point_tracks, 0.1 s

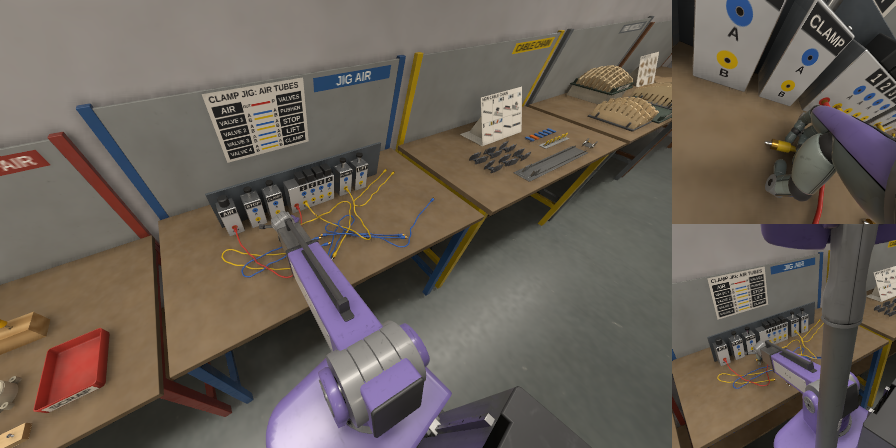R -224 39 1115, -7 65 75, 2 -75 66, 12, tips 18 25 104, 17 69 105, 6 36 87, -9 31 78, -18 32 70. Base. Camera 838, 0 -68 -73
0: (284.1, 213.6, 1.024)
1: (285.9, 234.2, 1.104)
2: (286.9, 228.7, 1.125)
3: (0.018, 0.025, 0.104)
4: (0.017, 0.069, 0.105)
5: (0.006, 0.036, 0.087)
6: (-0.009, 0.031, 0.078)
7: (-0.018, 0.032, 0.070)
base: (0.000, 0.000, 0.000)

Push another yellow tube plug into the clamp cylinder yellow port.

0: (283.6, 213.5, 1.026)
1: (286.0, 234.2, 1.105)
2: (286.7, 228.5, 1.127)
3: (0.017, 0.024, 0.105)
5: (0.006, 0.037, 0.087)
7: (-0.018, 0.033, 0.070)
